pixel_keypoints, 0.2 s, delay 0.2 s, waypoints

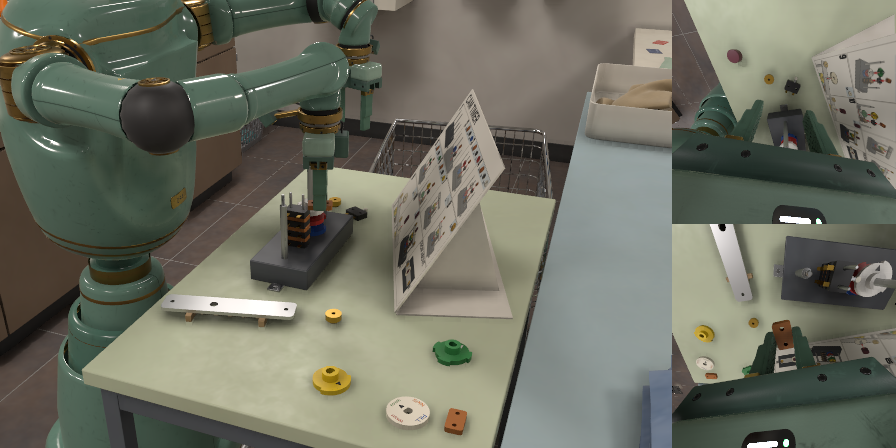R -26 -41 1185, -1 90 43, 3 -43 90, 24. L 33 -210 1471, 0 90 44, 73 30 -61, 56. Base. Camera 662, 0 -90 -44

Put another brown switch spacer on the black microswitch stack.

R477337528477445533480434522 L516256500530350500502338500 B500500500
